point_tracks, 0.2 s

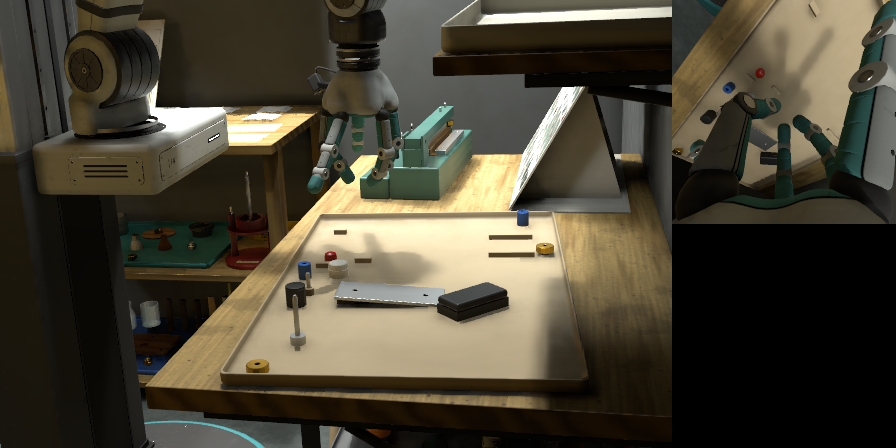R 38 -70 1312, 5 95 31, 96 4 -27, 23, tips 0 -20 147, 111 -36 131, 11 16 146, -11 16 147, -111 -36 131. Base. Camera 438, -6 -96 -29
0: (358.5, 88.2, 1.275)
1: (346.9, 172.6, 1.318)
2: (376.7, 173.4, 1.306)
3: (0.000, -0.020, 0.147)
4: (0.111, -0.036, 0.131)
5: (0.011, 0.016, 0.146)
6: (-0.011, 0.016, 0.147)
7: (-0.111, -0.036, 0.131)
base: (0.000, 0.000, 0.000)

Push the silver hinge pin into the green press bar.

0: (345.5, 101.2, 1.217)
1: (333.6, 189.4, 1.259)
2: (365.2, 190.3, 1.247)
3: (0.000, -0.020, 0.146)
4: (0.114, -0.037, 0.128)
5: (0.012, 0.016, 0.146)
6: (-0.012, 0.016, 0.147)
7: (-0.113, -0.037, 0.129)
